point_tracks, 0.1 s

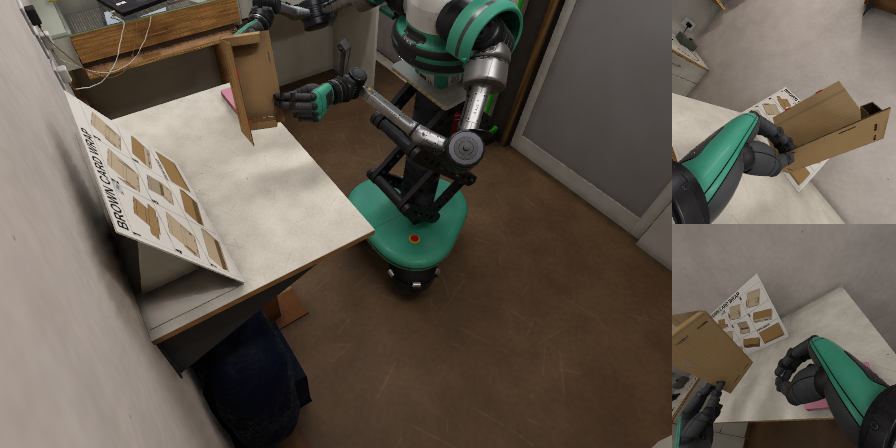R -219 -422 1140, 38 87 -31, -93 35 -15, 0, tips 16 42 122, 23 55 124, 6 55 123, -10 40 64, -22 39 58. L -132 -291 1023, -99 12 -7, -13 -60 79, 0, tips 17 -42 124, 27 -51 125, 9 -53 124, -10 -43 56, -22 -42 50. Base. Camera 1694, -1 -64 -77
0: (237.5, 28.6, 1.177)
1: (255.2, 61.1, 1.142)
2: (247.9, 63.4, 1.139)
3: (0.016, 0.042, 0.122)
4: (0.023, 0.055, 0.124)
5: (0.006, 0.055, 0.123)
6: (-0.010, 0.040, 0.064)
7: (-0.022, 0.039, 0.058)
10: (329.3, 94.6, 1.032)
11: (278.7, 97.8, 1.031)
12: (278.9, 101.0, 1.015)
13: (0.017, -0.042, 0.124)
14: (0.027, -0.051, 0.125)
15: (0.009, -0.053, 0.124)
16: (-0.010, -0.043, 0.056)
17: (-0.022, -0.042, 0.050)
base: (0.000, 0.000, 0.000)

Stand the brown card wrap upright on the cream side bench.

0: (240.2, 20.6, 1.179)
1: (254.0, 58.6, 1.157)
2: (245.2, 59.2, 1.150)
3: (0.016, 0.039, 0.123)
4: (0.023, 0.057, 0.125)
5: (0.006, 0.057, 0.124)
6: (-0.010, 0.040, 0.066)
7: (-0.021, 0.039, 0.059)
10: (332.8, 97.5, 1.054)
11: (283.4, 103.3, 1.047)
12: (284.1, 104.4, 1.029)
13: (0.023, -0.073, 0.108)
14: (0.019, -0.036, 0.118)
15: (0.005, -0.040, 0.117)
17: (-0.021, -0.041, 0.051)
